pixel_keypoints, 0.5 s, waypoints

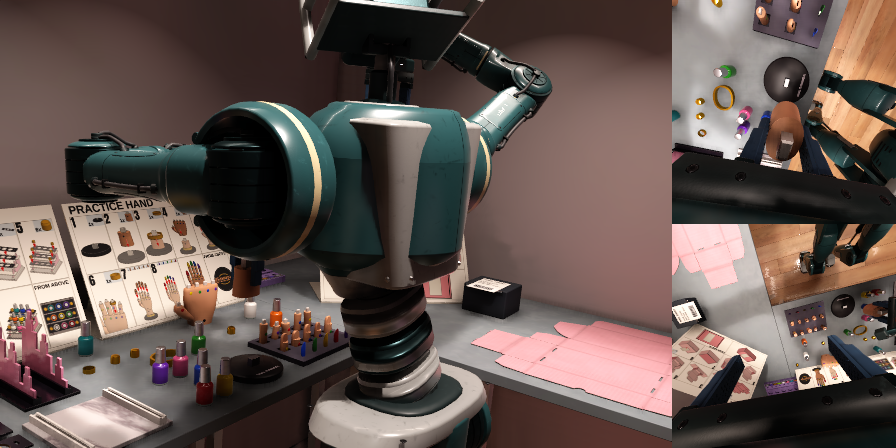R 105 -220 1378, -7 98 18, -60 10 -79, 110. L -164 95 1219, -8 98 17, 82 16 -55, 37. Base. Camera 527, 7 -98 -18

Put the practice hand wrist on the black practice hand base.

R554251500566341500532339500 L426474522432572525414565519 B500500500
